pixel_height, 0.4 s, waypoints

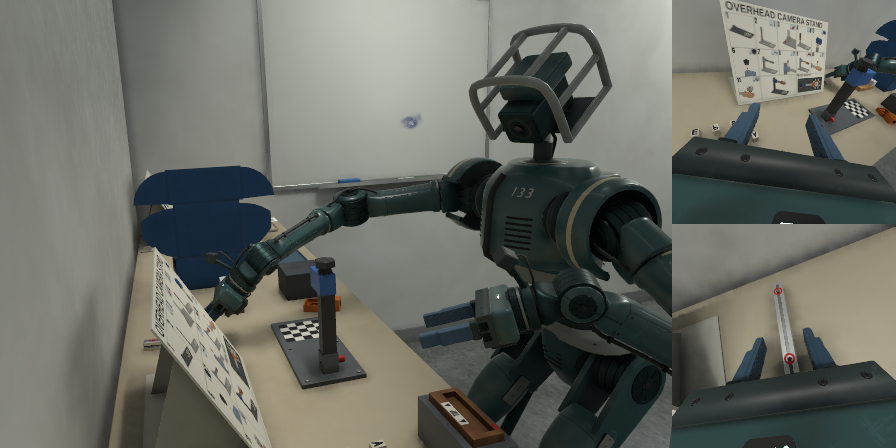R -324 481 1153, -71 69 -11, -16 0 99, 52. L 128 332 756, -93 30 23, 24 0 97, 65. Base. Camera 526, -1 22 98, 100 3 0

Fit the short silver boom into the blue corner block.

R195336020500500500500 L430328194 B500500500
